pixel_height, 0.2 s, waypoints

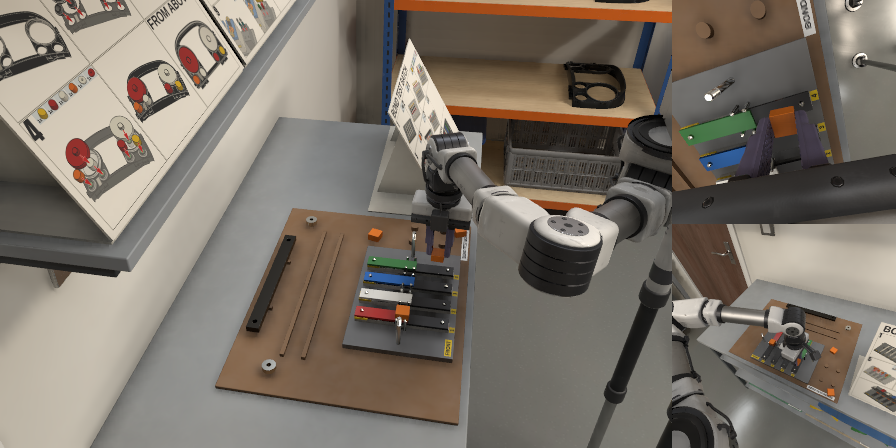R 187 828 1009, 0 100 0, 96 0 -27, 24. Base. Camera 915, -1 60 80, 100 2 0

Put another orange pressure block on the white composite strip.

R423262087500495500491 B500500500
